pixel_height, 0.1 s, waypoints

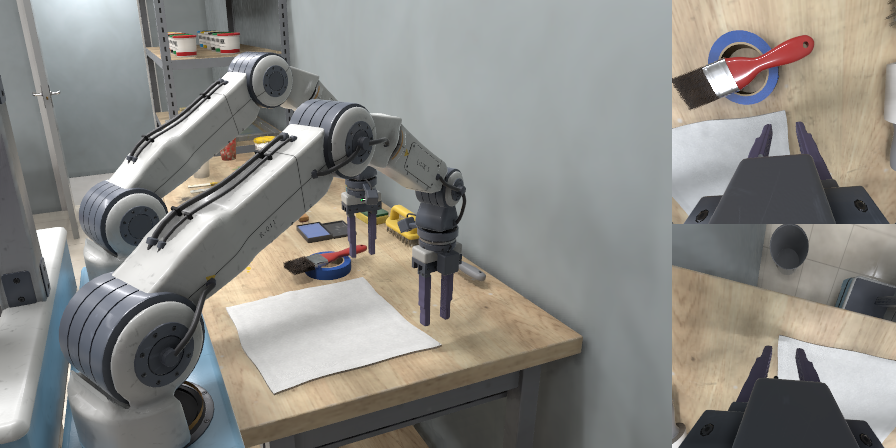R 161 522 903, 0 100 -1, -88 -1 -48, 34. L 42 511 1184, 0 100 0, 95 0 32, 34. Camera 589, -1 35 94, 100 3 0

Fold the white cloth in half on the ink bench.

R436321050500508499500 L362260052500493500500
